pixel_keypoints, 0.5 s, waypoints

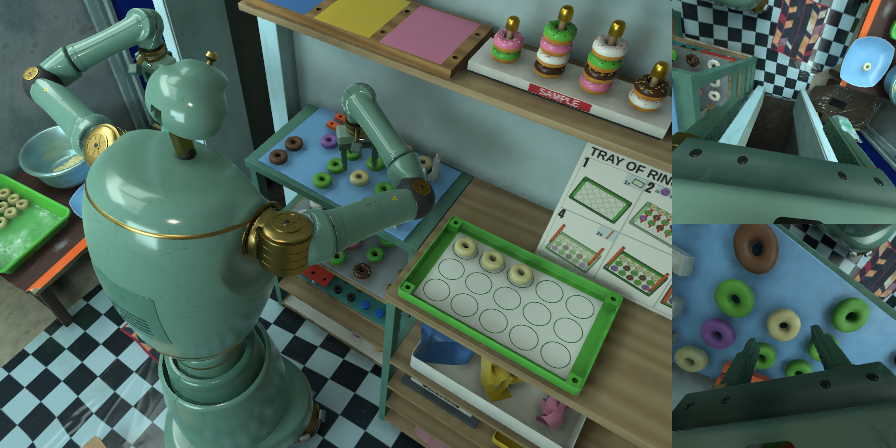R 62 -161 1465, 4 64 77, -99 12 -5, 68. L -472 -366 1535, 3 64 77, -82 -42 38, 110. Base. Camera 1105, -3 -64 -77

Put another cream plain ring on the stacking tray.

R523380528538426527507431527 L319248500 B500500500
